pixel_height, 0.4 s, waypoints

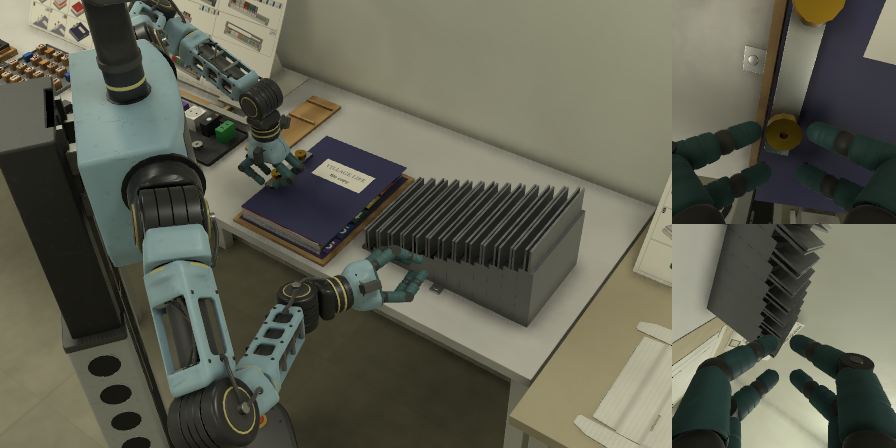R 62 1041 1027, 86 14 48, -22 -76 61, 9, tips 19 -13 131, 19 13 131, -19 13 131, -19 -13 131. L -214 1166 1424, 0 100 0, 90 0 -44, 32, tips 19 24 109, 19 -24 109, -19 -18 107, -19 18 106. Base. Camera 1211, -5 67 74, 100 7 0

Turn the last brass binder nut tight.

R412267170500500500499t500501500i500499500m500500500r500501500 L275184045500462500499t500501500i500499500m500495502r500504501 B500500500
